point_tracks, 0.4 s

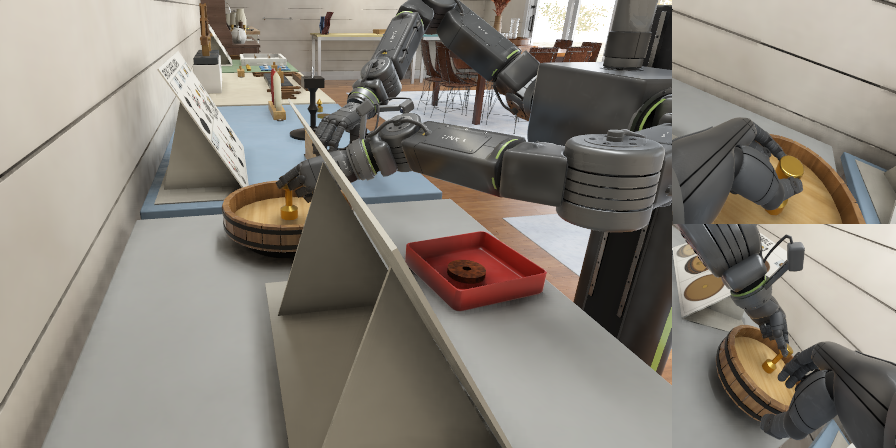R 4 -117 899, -23 96 14, -58 -2 -81, 40, tips 13 13 105, 18 65 105, 4 65 105, -10 65 102, -23 68 92. L -75 -71 800, -63 21 75, 69 -28 67, 12, tips 14 -24 104, 12 -59 103, 5 -38 52, -9 -36 47, -18 -35 43. Base. Camera 366, 1 -91 -41
0: (352.1, 96.3, 0.882)
1: (346.3, 162.4, 0.923)
2: (327.9, 158.3, 0.874)
3: (0.013, 0.013, 0.105)
4: (0.018, 0.065, 0.105)
5: (0.004, 0.065, 0.105)
6: (-0.010, 0.065, 0.102)
7: (-0.023, 0.068, 0.092)
10: (335.6, 157.8, 0.711)
11: (297.2, 178.5, 0.811)
12: (282.9, 182.8, 0.790)
13: (0.014, -0.024, 0.104)
14: (0.012, -0.059, 0.103)
15: (0.005, -0.038, 0.052)
16: (-0.009, -0.036, 0.047)
17: (-0.018, -0.035, 0.043)
base: (0.000, 0.000, 0.000)

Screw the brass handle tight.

0: (352.3, 96.2, 0.882)
1: (346.5, 162.3, 0.923)
2: (328.0, 158.3, 0.874)
4: (0.017, 0.066, 0.105)
5: (0.004, 0.066, 0.106)
10: (331.6, 157.8, 0.703)
11: (294.2, 178.7, 0.803)
12: (284.6, 181.3, 0.790)
13: (0.020, -0.069, 0.072)
14: (0.024, -0.010, 0.068)
16: (-0.009, -0.035, 0.047)
